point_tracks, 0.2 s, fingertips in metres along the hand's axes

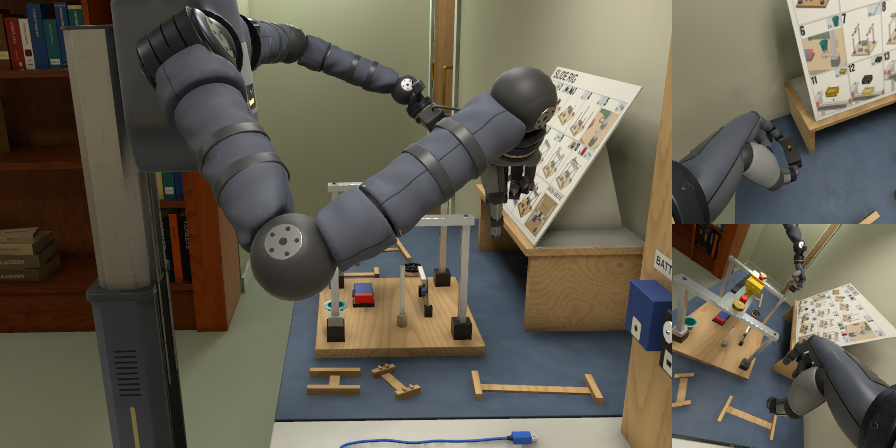R 220 -9 911, 5 90 43, 15 -43 89, 38, tips 15 10 124, 15 82 125, 6 43 74, -10 40 66, -22 39 60. L 280 -142 1570, 3 99 -12, -100 3 0, 21, tips 17 -21 124, 16 -71 125, 6 -45 63, -10 -43 56, -22 -42 51. Base. Camera 1362, -2 -95 -30
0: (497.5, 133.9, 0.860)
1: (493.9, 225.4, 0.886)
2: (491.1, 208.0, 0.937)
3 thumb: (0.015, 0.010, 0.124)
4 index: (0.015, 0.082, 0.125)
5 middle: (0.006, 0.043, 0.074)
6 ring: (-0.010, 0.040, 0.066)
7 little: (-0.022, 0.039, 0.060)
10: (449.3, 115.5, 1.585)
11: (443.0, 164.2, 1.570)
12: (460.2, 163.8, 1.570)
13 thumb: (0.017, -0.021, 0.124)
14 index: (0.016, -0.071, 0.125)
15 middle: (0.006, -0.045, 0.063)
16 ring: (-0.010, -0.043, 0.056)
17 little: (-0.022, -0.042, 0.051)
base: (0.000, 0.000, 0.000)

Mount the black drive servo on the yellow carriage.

0: (497.3, 134.0, 0.860)
1: (493.8, 225.5, 0.886)
2: (491.0, 208.1, 0.937)
4 index: (0.015, 0.083, 0.125)
7 little: (-0.021, 0.039, 0.060)
10: (449.6, 106.1, 1.578)
11: (446.5, 154.8, 1.563)
12: (457.3, 154.5, 1.563)
13 thumb: (0.018, -0.038, 0.120)
14 index: (0.018, -0.054, 0.121)
16 ring: (-0.010, -0.043, 0.055)
